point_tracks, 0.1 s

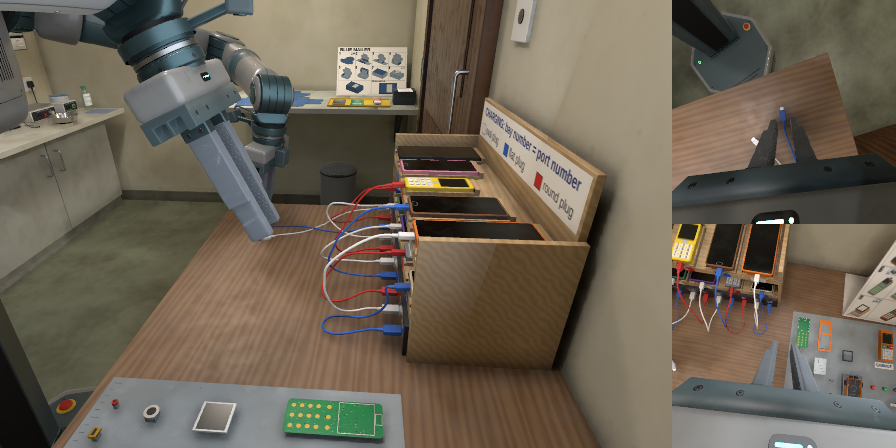R -81 -4 442, 41 83 38, -8 45 -89, 23. L -166 -27 905, -17 86 48, 26 -43 86, 24. Camera 416, 0 -89 -45
0: (201.3, 117.4, 0.396)
1: (265.2, 211.4, 0.461)
2: (255.6, 228.9, 0.422)
10: (264.8, 160.7, 0.847)
11: (264.4, 207.0, 0.924)
12: (256.1, 215.1, 0.886)

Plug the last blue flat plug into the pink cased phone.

0: (200.6, 117.7, 0.396)
1: (264.6, 211.6, 0.461)
2: (255.0, 229.0, 0.423)
10: (263.1, 162.4, 0.849)
11: (262.8, 208.5, 0.926)
12: (254.4, 216.6, 0.888)
